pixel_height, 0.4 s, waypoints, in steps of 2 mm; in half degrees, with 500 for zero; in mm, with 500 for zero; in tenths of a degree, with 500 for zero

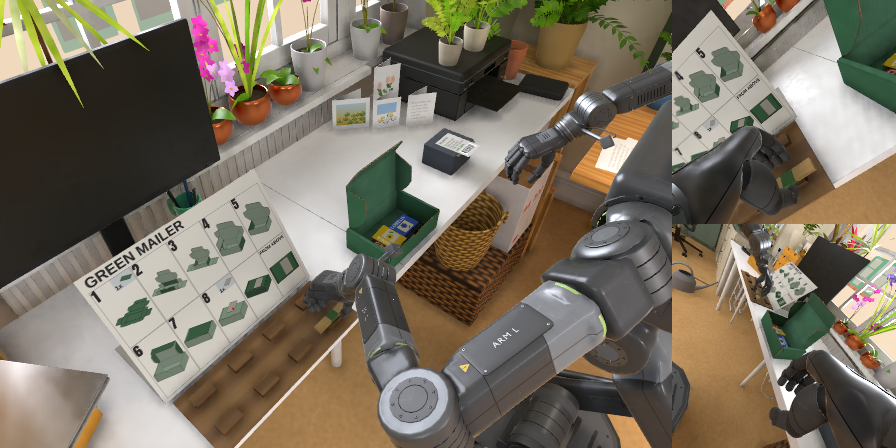R 467 732 921, -17 99 -3, -97 -17 -16, 31, tips 15 24 124, 21 70 126, 4 70 125, -13 71 122, -28 72 109. L -20 823 596, 0 100 0, 76 0 -65, 36, tips 15 -22 124, 21 -72 125, 4 -72 125, -12 -73 122, -27 -75 109. Base. Camera 1609, -1 69 72, 100 2 0

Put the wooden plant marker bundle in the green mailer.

R523178439500500500501t500501500i500500500m500500500r500500500l500500500 L333310384500500500501t499500500i500501500m500500500r500499500l500500500 B500500500
